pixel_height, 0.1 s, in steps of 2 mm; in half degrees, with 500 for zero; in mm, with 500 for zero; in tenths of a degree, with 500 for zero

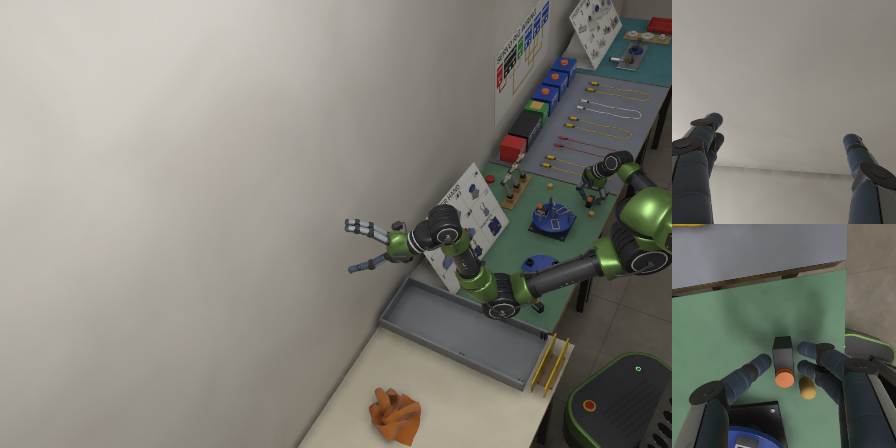R 662 1759 1597, 0 100 0, 79 0 -61, 28, tips 0 -22 145, 12 23 146, -12 22 147. L -177 1083 926, -99 -12 4, -13 98 -13, 126, tips 0 75 145, 12 -74 147, -12 -74 146. Base. Camera 2592, -15 72 68, 98 20 0

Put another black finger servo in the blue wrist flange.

R590198416500500500492t500505500i500496500m500495500 L351247754i500500500m500499500 B500500500
